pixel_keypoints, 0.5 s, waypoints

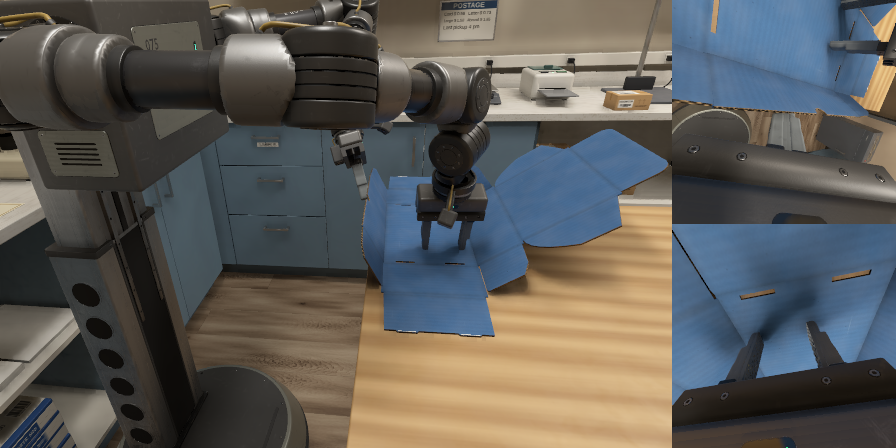R 199 33 773, 6 73 68, -100 0 9, 55. L 60 -64 875, 25 96 -11, -11 -8 -99, 0. Base. Camera 413, -4 -88 -46

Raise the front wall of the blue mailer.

R614454503625529503584529502 L536363468548446475549448475
